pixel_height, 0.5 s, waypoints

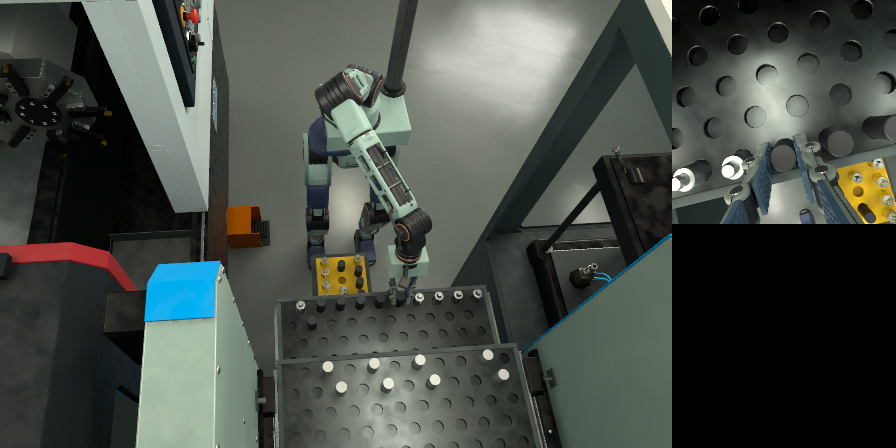R 227 1408 526, 2 97 -26, -100 0 -9, 24. Base. Camera 1723, 3 88 47, 100 -4 0

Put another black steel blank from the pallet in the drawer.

R399296312500500500490 B500500500
